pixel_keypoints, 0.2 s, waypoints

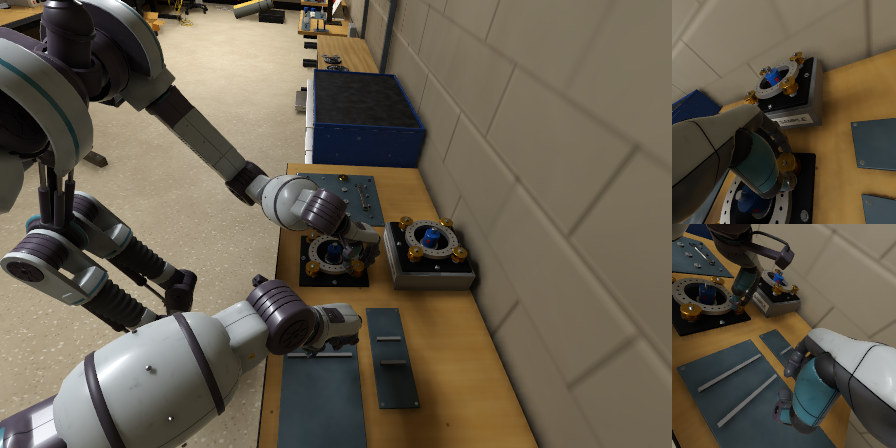R -12 257 692, -10 74 67, 88 -25 40, 10, tips 24 37 133, 26 79 135, 8 54 93. L 61 110 927, -8 74 67, -81 34 -48, 32, tips 22 -30 153, 34 -83 155, 9 -82 155. Base. Camera 1554, 8 -74 -66

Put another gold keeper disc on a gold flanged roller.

R499633500486686498500675502t500500500i500500500m500500500 L527513504515562508526555500t501488498i500504499m500508497 B500500500
